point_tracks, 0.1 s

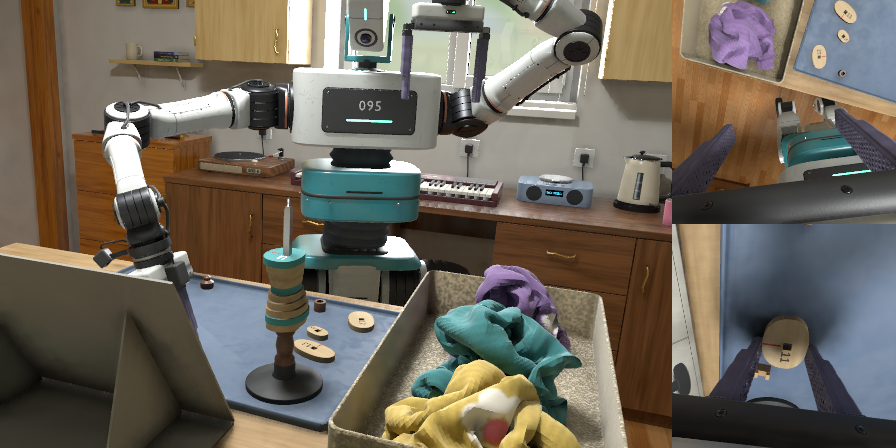R -252 222 1057, 26 95 16, 28 -23 93, 55. L 204 -251 1229, -4 97 25, -100 -2 -8, 128. Base. Camera 514, 4 -97 -25
0: (162.7, 288.3, 1.038)
1: (172.7, 365.5, 1.022)
2: (195.1, 346.3, 1.092)
10: (445.3, 29.3, 1.198)
11: (402.2, 92.3, 1.223)
12: (477.1, 95.3, 1.235)
base: (0.000, 0.000, 0.000)

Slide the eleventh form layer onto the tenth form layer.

0: (162.7, 284.9, 1.036)
1: (173.9, 361.0, 1.024)
2: (193.9, 344.1, 1.087)
